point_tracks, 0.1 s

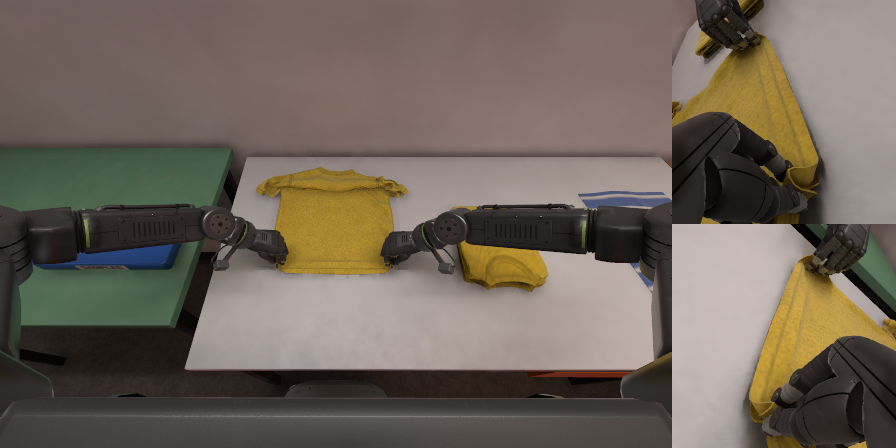R 145 100 678, -1 58 82, -98 -15 10, 0, tips 14 38 105, 18 48 107, 3 42 106, -11 38 102, -24 40 92. L -154 97 681, 0 58 81, -99 12 -9, 0, tips 14 -37 105, 18 -49 106, 2 -43 106, -11 -38 102, -23 -39 91. Base. Head 0 54. Camera 1454, 0 -58 -82
0: (400.8, 236.9, 0.580)
1: (394.9, 262.5, 0.677)
2: (387.2, 261.1, 0.679)
3: (0.014, 0.038, 0.105)
4: (0.018, 0.048, 0.107)
5: (0.003, 0.042, 0.106)
6: (-0.011, 0.038, 0.102)
7: (-0.024, 0.040, 0.092)
10: (265.8, 235.3, 0.583)
11: (271.7, 260.9, 0.680)
12: (279.5, 259.8, 0.682)
13: (0.014, -0.037, 0.105)
14: (0.018, -0.049, 0.106)
15: (0.002, -0.043, 0.106)
16: (-0.011, -0.038, 0.102)
17: (-0.023, -0.039, 0.091)
base: (0.000, 0.000, 0.000)
head: (0.002, 0.950)

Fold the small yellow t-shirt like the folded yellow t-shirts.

0: (401.3, 237.3, 0.575)
1: (395.4, 262.9, 0.672)
2: (387.6, 261.6, 0.674)
3: (0.021, 0.082, 0.072)
4: (0.015, 0.017, 0.090)
5: (0.005, 0.027, 0.096)
10: (265.2, 235.7, 0.578)
11: (271.3, 261.4, 0.675)
12: (279.1, 260.4, 0.677)
13: (0.021, -0.082, 0.071)
14: (0.015, -0.021, 0.091)
15: (0.005, -0.028, 0.097)
